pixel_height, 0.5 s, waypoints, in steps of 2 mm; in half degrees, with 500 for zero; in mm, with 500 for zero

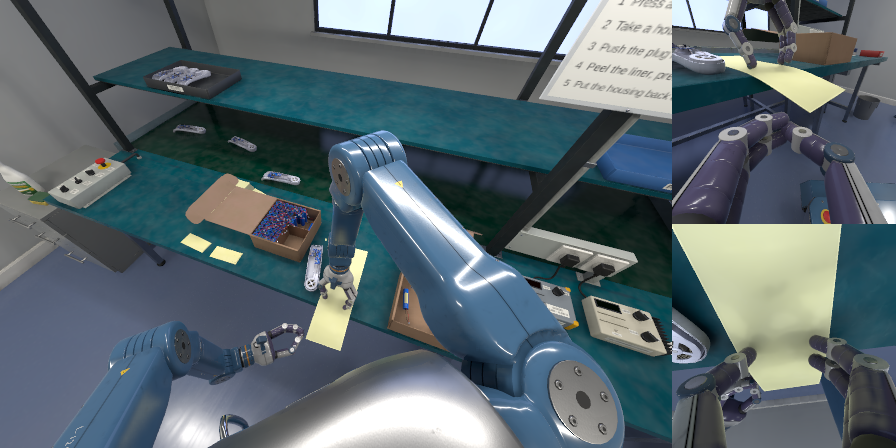R 8 777 317, -5 96 -26, 92 -6 -39, 57, tips 0 -39 146, 12 35 147, -12 35 146. L -111 837 227, 89 17 42, 43 0 -90, 0, tips 0 5 145, 12 -3 146, -12 -3 146. Camera 1551, 1 77 63, 100 -1 0

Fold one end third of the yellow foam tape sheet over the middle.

R336296386460497509499t500503499i500500500m500501500 L316330358500500500500t500498499i500501500m500501500
